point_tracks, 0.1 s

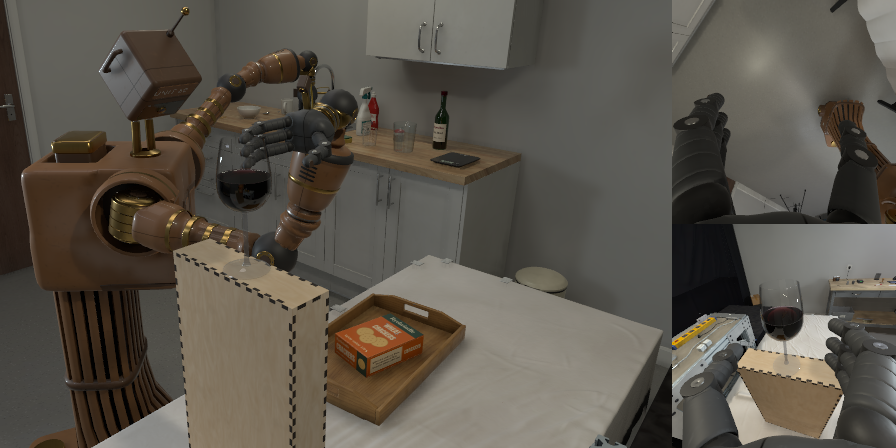R -93 -111 929, -42 47 -77, -91 -18 38, 98, tips 0 -59 145, 23 57 147, 0 57 147, -23 58 147. L -111 -390 2225, -3 93 36, 9 36 -93, 126, tips 0 76 145, 23 -74 147, 0 -74 147, -23 -74 147. Camera 1618, 3 -93 -36
0: (310.8, 128.5, 1.022)
1: (309.7, 159.3, 0.906)
2: (246.2, 149.7, 0.951)
3: (0.000, -0.059, 0.145)
4: (0.023, 0.057, 0.147)
5: (0.000, 0.057, 0.147)
6: (-0.023, 0.058, 0.147)
10: (306.4, 90.9, 2.182)
11: (307.0, 126.2, 2.157)
12: (305.5, 118.7, 2.293)
13: (0.000, 0.076, 0.145)
14: (0.023, -0.074, 0.147)
15: (0.000, -0.074, 0.147)
16: (-0.023, -0.074, 0.147)

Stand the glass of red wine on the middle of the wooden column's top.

done
